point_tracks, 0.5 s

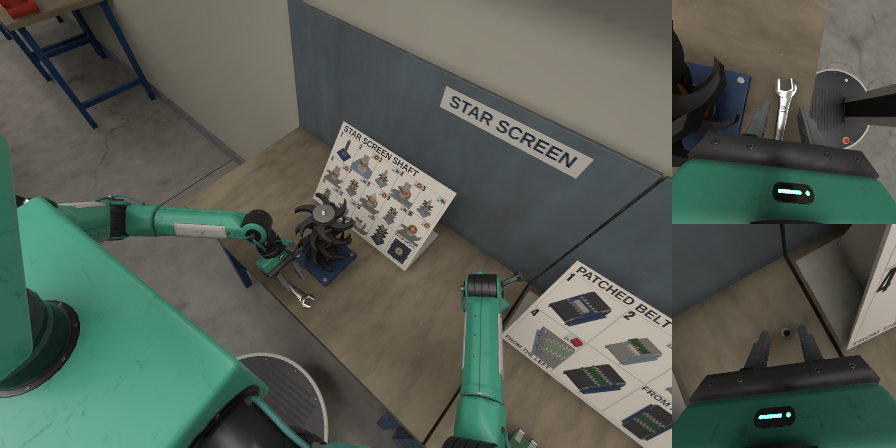R 452 204 950, 50 24 84, 47 74 -49, 42. L -123 167 955, 39 77 51, -66 62 -42, 42. Base. Camera 956, 2 -55 -83
0: (486.6, 290.6, 0.850)
1: (483.6, 284.4, 0.965)
2: (498.7, 302.5, 0.935)
10: (272.7, 250.4, 0.894)
11: (285.2, 287.7, 0.942)
12: (300.4, 273.0, 0.968)
base: (0.000, 0.000, 0.000)

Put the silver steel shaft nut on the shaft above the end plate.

0: (483.3, 295.2, 0.887)
1: (481.1, 288.5, 1.002)
2: (495.4, 306.1, 0.972)
10: (272.8, 250.1, 0.895)
11: (285.2, 287.4, 0.942)
12: (300.4, 272.7, 0.968)
